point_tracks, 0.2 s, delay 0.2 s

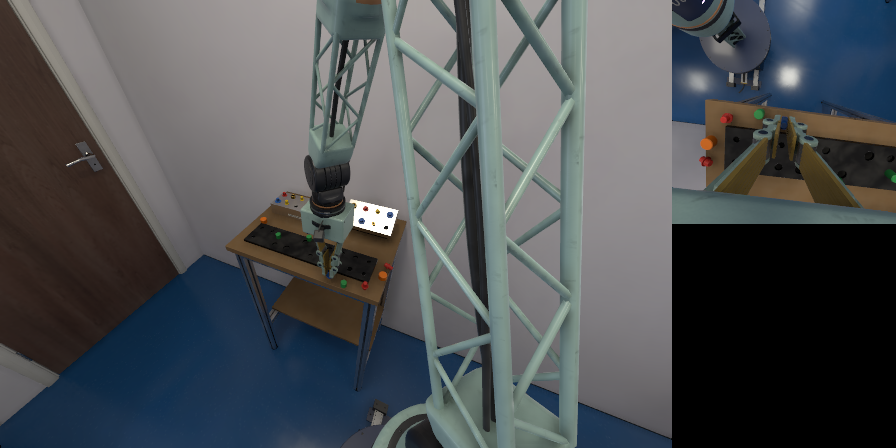R -20 141 767, 0 77 63, -91 -26 32, 12. Base. Head -21 39. Camera 1523, 0 -78 -63
0: (327.7, 239.9, 0.691)
1: (333.2, 269.2, 0.762)
2: (324.0, 266.0, 0.772)
base: (0.000, 0.000, 0.000)
head: (-0.367, 0.682)

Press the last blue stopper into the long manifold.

0: (324.9, 221.0, 0.697)
1: (330.3, 251.7, 0.768)
2: (321.7, 248.9, 0.778)
head: (-0.365, 0.683)
